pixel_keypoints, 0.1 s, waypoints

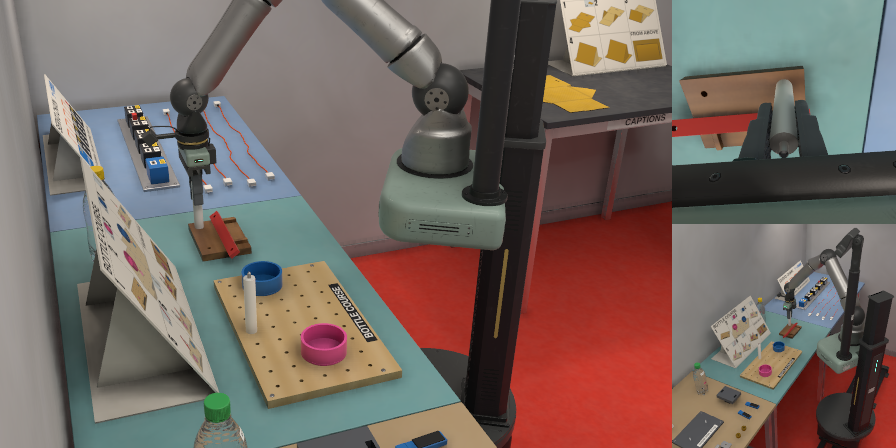R -300 -59 1704, -1 89 46, -35 -44 83, 19. Base. Camera 1546, 1 -89 -46

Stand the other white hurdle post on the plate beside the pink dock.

R357378499362458503360453494 B500500500
